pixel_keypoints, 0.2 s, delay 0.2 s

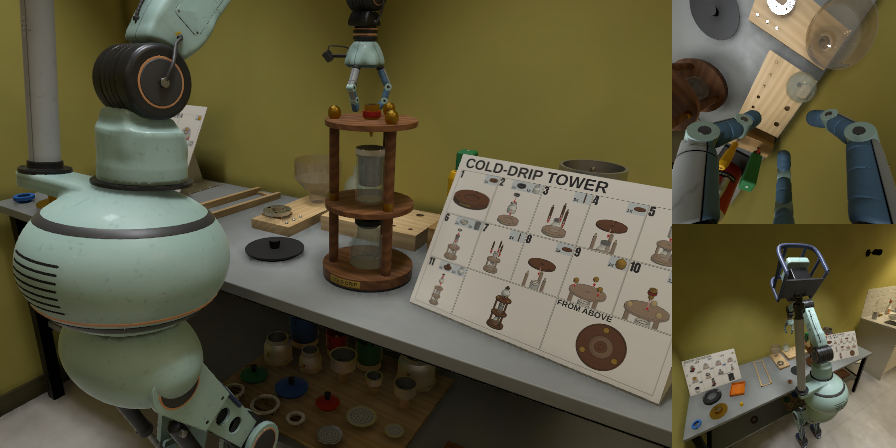R 68 -298 1297, -1 94 33, 53 -27 80, 59, tips 0 -38 147, 32 19 147, -32 18 147. Base. Camera 473, 0 -94 -34

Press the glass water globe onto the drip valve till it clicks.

R527283546516358545533351546t500500500i500500500m500500500 B500500500
